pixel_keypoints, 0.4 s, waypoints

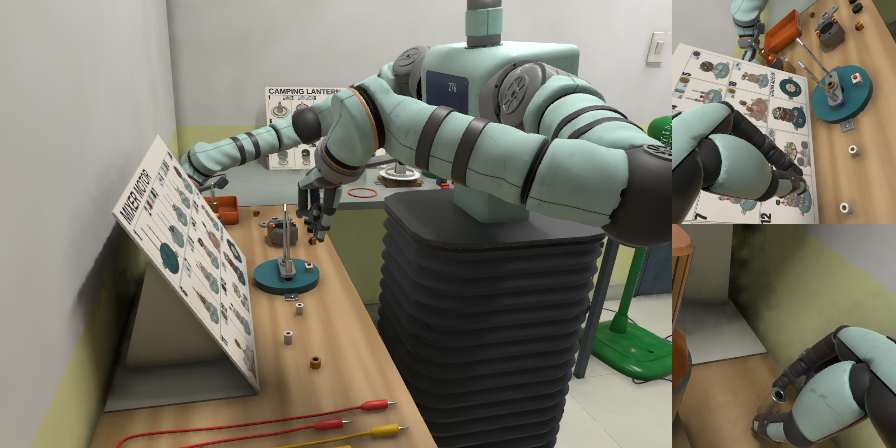R -350 43 1049, 7 100 5, -70 8 -71, 12, tips 13 22 105, 13 56 105, 5 36 62. L -25 11 699, -4 93 37, 65 30 -70, 0, tips 11 -35 105, 14 -43 106, 5 -37 60. Base. Camera 452, 4 -93 -36

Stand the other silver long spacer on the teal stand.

R331445499341527496331530503t500507500i500495500m500500500 L484386500487515498477506503t502494498i501505499m500500500 B499500500
